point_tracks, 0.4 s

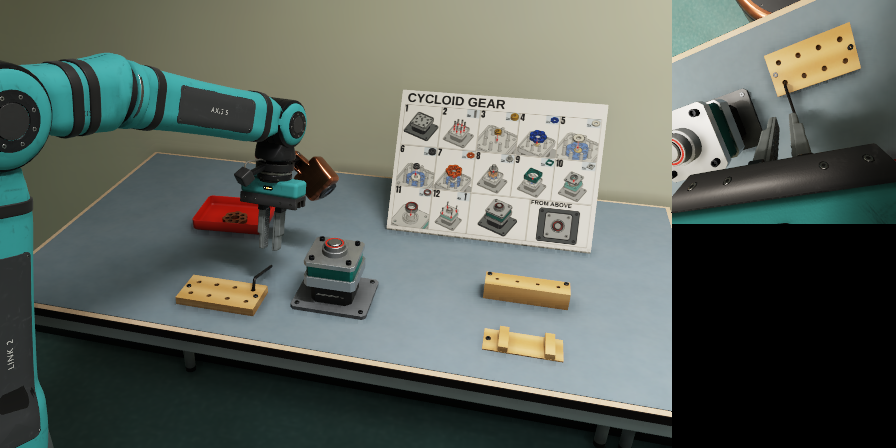R -122 34 1288, -8 97 23, -93 -16 32, 15. Camera 749, -1 -87 -49
0: (273.2, 177.8, 1.259)
1: (277.8, 242.9, 1.282)
2: (260.6, 239.7, 1.293)

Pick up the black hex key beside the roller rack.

0: (265.8, 190.7, 1.271)
1: (270.9, 255.2, 1.292)
2: (253.2, 252.5, 1.300)
